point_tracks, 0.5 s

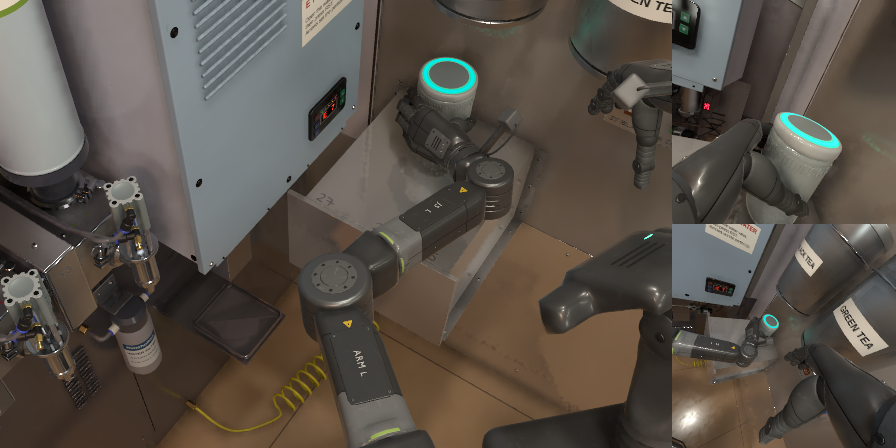R 326 -95 929, -3 61 79, -21 -78 59, 96, tips 15 -12 123, 21 106 124, 4 106 125, -13 107 122, -28 104 102. L 174 -194 1356, 19 -44 88, 91 42 1, 94, tips 15 11 123, 21 -104 125, 4 -93 125, -12 -92 121, -28 -88 109. Camera 1804, 3 -61 -79
0: (655.1, 59.2, 0.834)
1: (641.0, 177.6, 0.894)
2: (599.0, 104.7, 0.963)
3: (0.015, -0.012, 0.123)
4: (0.021, 0.106, 0.124)
5: (0.004, 0.106, 0.125)
6: (-0.013, 0.107, 0.122)
7: (-0.028, 0.104, 0.102)
10: (432.7, 131.8, 1.251)
11: (470.0, 121.6, 1.356)
12: (408.2, 92.9, 1.355)
13: (0.015, 0.011, 0.123)
14: (0.021, -0.104, 0.125)
15: (0.004, -0.093, 0.125)
16: (-0.012, -0.092, 0.121)
17: (-0.028, -0.088, 0.109)

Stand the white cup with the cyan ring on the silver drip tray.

0: (655.0, 59.2, 0.834)
1: (641.1, 177.6, 0.894)
2: (599.1, 104.7, 0.963)
10: (432.4, 127.8, 1.226)
11: (464.5, 114.9, 1.332)
12: (413.3, 91.2, 1.331)
13: (0.016, -0.025, 0.127)
14: (0.020, -0.086, 0.128)
15: (0.004, -0.077, 0.123)
16: (-0.012, -0.090, 0.121)
17: (-0.027, -0.092, 0.109)
